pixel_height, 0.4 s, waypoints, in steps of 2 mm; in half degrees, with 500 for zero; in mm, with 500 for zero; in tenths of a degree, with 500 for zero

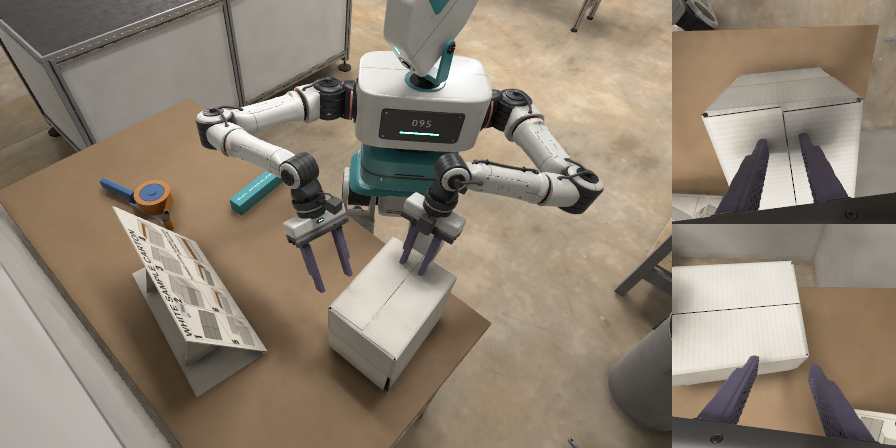R 18 838 521, 28 86 -43, -81 -2 -58, 64. L 208 865 580, -16 96 -21, 79 0 -61, 39. Base. Camera 1853, 2 78 63, 100 -3 0

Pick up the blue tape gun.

R280261505498558502500 L412265490501501499500 B500500501
